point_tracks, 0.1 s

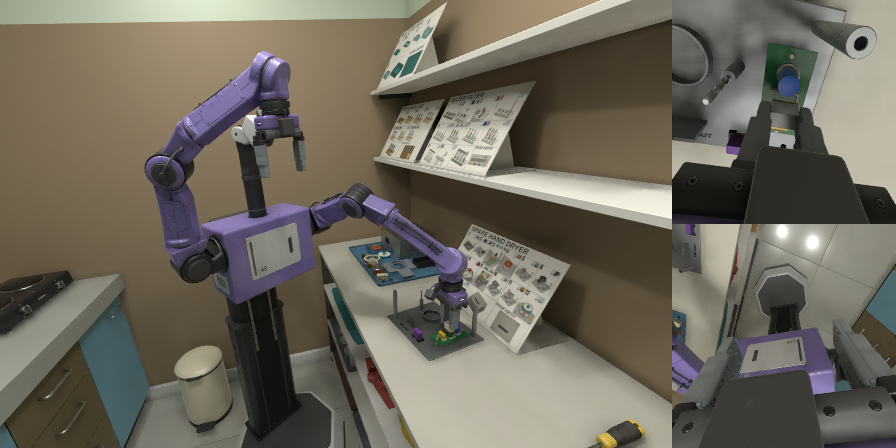R -127 -132 736, 9 95 30, -71 27 -65, 94. L 357 309 954, 9 95 30, 35 25 -90, 27. Base. Camera 682, -8 -95 -30
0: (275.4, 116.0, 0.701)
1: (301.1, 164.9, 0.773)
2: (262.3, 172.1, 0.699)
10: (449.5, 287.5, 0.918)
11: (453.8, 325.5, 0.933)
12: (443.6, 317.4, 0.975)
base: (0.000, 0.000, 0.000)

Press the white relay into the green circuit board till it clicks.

0: (275.4, 116.1, 0.701)
1: (301.2, 164.9, 0.773)
2: (262.4, 172.2, 0.699)
10: (449.6, 289.2, 0.921)
11: (450.9, 324.7, 0.948)
12: (446.4, 321.1, 0.966)
